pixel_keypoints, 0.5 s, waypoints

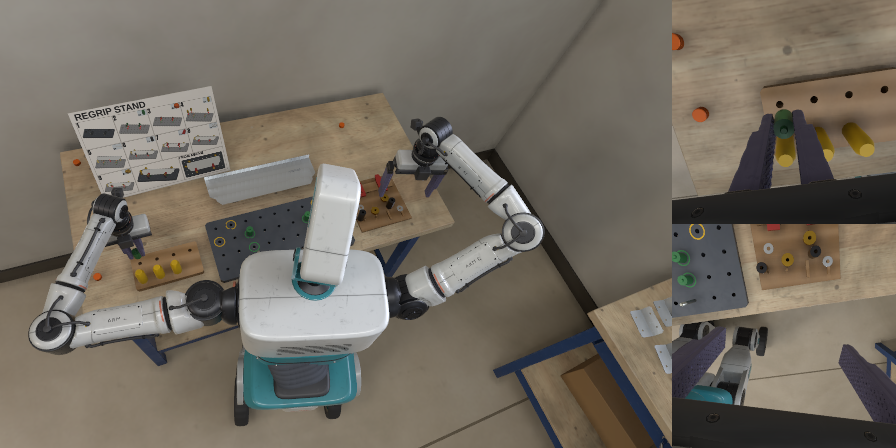R 199 -93 1280, -15 48 87, 99 0 17, 128. L -583 84 1296, -15 47 87, 92 -25 30, 20. Base. Camera 1328, 15 -48 -87

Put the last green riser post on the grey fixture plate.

R580414500 L360495527369521523361524527 B500500500
